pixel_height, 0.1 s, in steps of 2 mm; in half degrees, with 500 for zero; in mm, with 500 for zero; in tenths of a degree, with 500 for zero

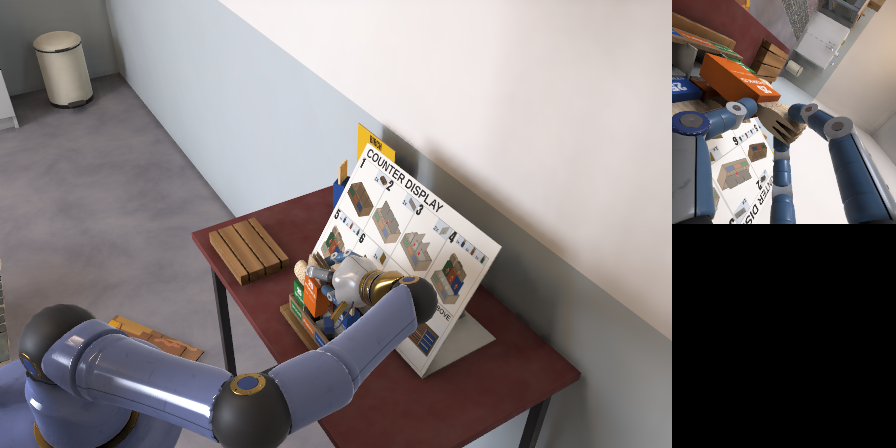R -17 805 902, -56 41 72, -22 -91 34, 33, tips 0 -39 146, 16 4 149, -17 7 150. Base. Camera 1812, 0 61 79, 100 -1 0

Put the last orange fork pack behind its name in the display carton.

R323270502499500500486t500500500i488499495m513498495 B500500500
